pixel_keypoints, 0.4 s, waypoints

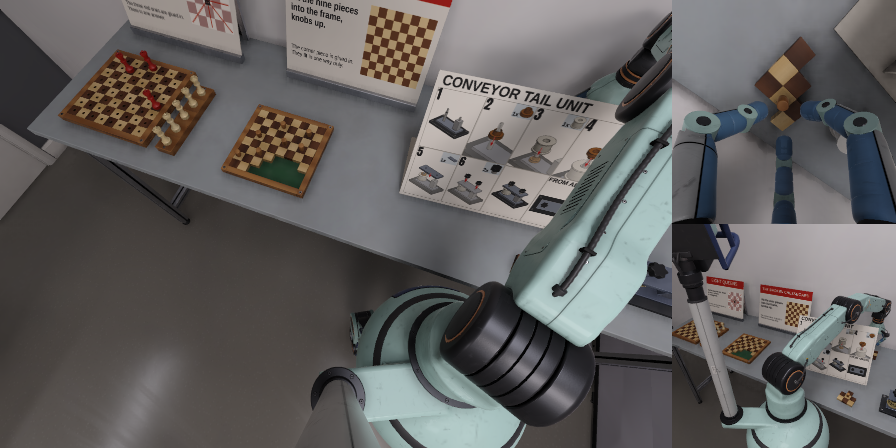R 642 -262 771, 0 37 93, -100 -9 3, 37, tips 0 -26 146, 23 13 147, -23 13 146. Base. Head -5 69. Camera 695, 0 -36 -93

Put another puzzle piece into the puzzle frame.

R763320557735369549717366549t500500500i500500500m500500500 B500500500
